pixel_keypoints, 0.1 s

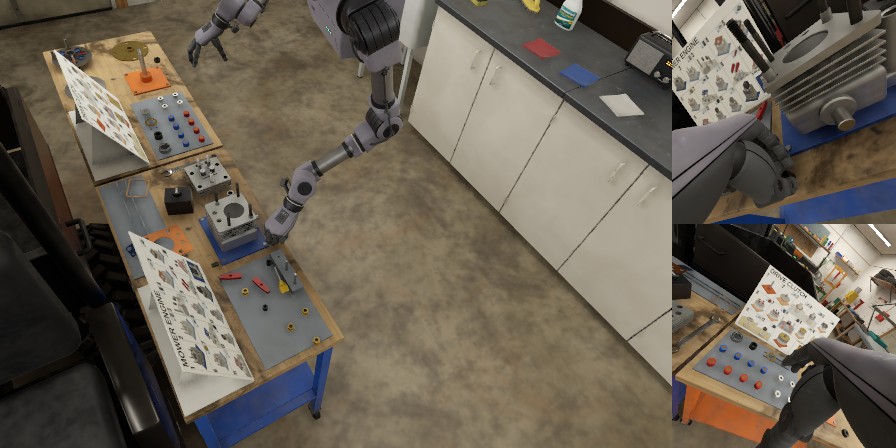R -473 -611 1726, -9 61 78, -92 25 -30, 96, tips 15 -12 123, 26 105 124, 5 106 125, -16 106 122, -40 102 103. L -198 45 1527, -9 61 79, 69 -53 49, 10, tips 15 -32 124, 21 -57 125, 5 -57 126, -11 -40 66, -27 -37 60. Base. Camera 1256, 9 -61 -78

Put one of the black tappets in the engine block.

L439485500442516498437522502t500501501i499505500m500501500r500500500l500500500 B500500500
